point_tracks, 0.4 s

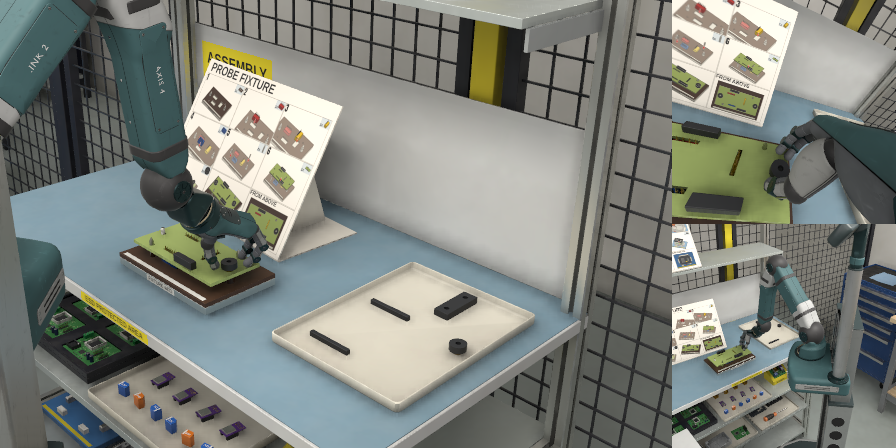R -177 60 1499, -14 71 69, 91 -17 37, 37, tips 15 22 124, 24 72 125, 6 76 125. Base. Camera 1608, 1 -91 -42
0: (233.5, 207.1, 1.416)
1: (212.2, 262.2, 1.489)
2: (244.8, 255.8, 1.509)
3: (0.015, 0.022, 0.124)
4: (0.024, 0.072, 0.125)
5: (0.006, 0.076, 0.125)
base: (0.000, 0.000, 0.000)

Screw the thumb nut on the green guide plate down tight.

0: (232.9, 207.2, 1.416)
1: (212.4, 262.1, 1.489)
2: (243.7, 256.1, 1.509)
3: (0.015, 0.024, 0.125)
4: (0.024, 0.069, 0.126)
5: (0.006, 0.077, 0.126)
base: (0.000, 0.000, 0.001)
